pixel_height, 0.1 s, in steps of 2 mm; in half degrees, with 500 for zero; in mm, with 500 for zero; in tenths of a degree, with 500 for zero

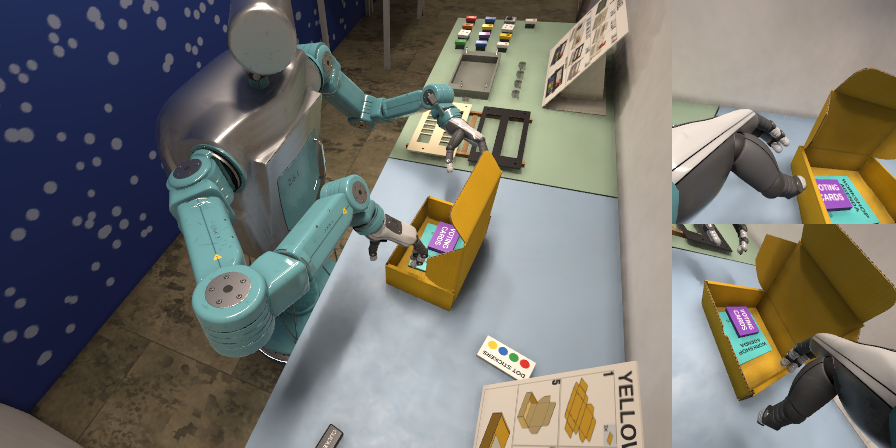R 49 683 489, -9 100 1, 99 9 -8, 70, tips 15 4 125, 21 89 126, 4 89 126. L 249 675 739, -28 52 -80, -94 0 33, 50, tips 15 -14 124, 21 -79 126, 4 -79 125. Base. Camera 1590, -8 75 65, 99 11 0

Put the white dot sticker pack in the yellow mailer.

R386269453499484501499t500500500i500500500m500500500 L463168458500500500499t500500500i500501499m501500500 B500500500
